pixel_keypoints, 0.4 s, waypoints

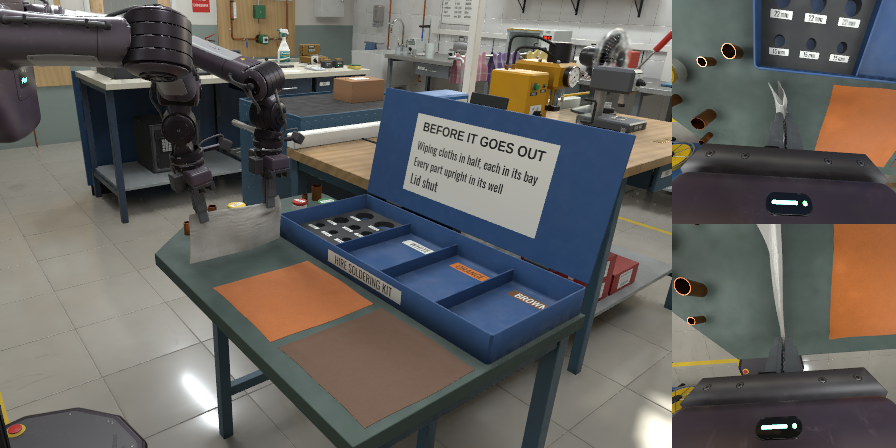R -294 -17 1193, 11 88 47, 61 31 -73, 2. L -159 -52 1289, -3 93 37, 61 31 -72, 2. Base. Camera 562, 3 -93 -37

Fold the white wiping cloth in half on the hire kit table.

R356412492366487490370489494 L434392493437468495433465491
